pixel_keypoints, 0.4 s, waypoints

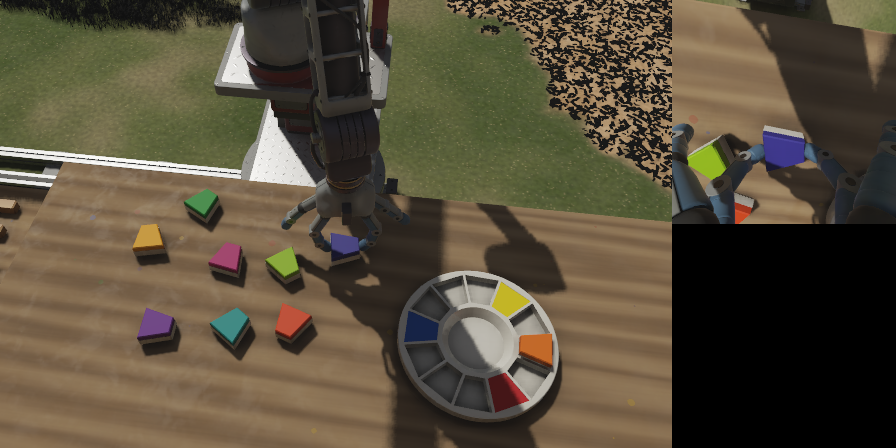R 15 19 1011, 0 58 81, 100 -3 2, 126, tips 18 -98 131, 18 104 128, -18 30 148, -18 -29 147. Camera 1716, 0 -58 -82

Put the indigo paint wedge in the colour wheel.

R526452434478526438568515443t500500500i500500500m500485497r500515496
